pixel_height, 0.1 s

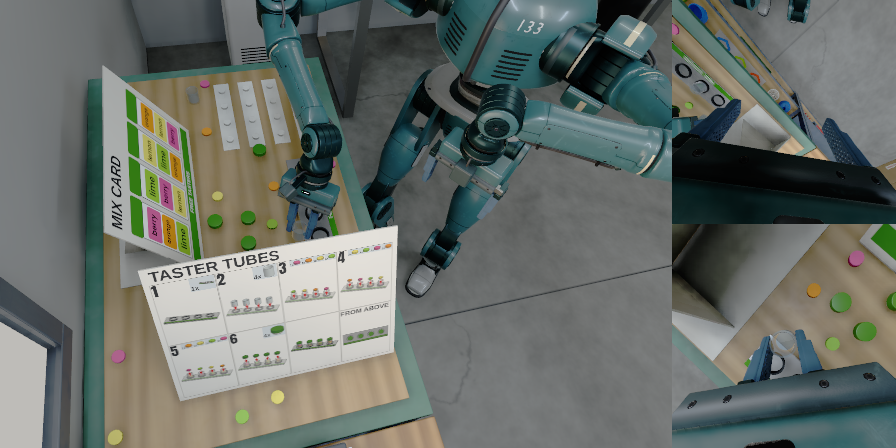R 0 853 477, -16 91 -38, -93 0 37, 31. L 278 680 469, 0 100 0, 78 0 -63, 110. Base. Camera 945, 8 86 50, 100 -9 0

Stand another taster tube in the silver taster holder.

R316224077501500500492 L454192265 B500500500
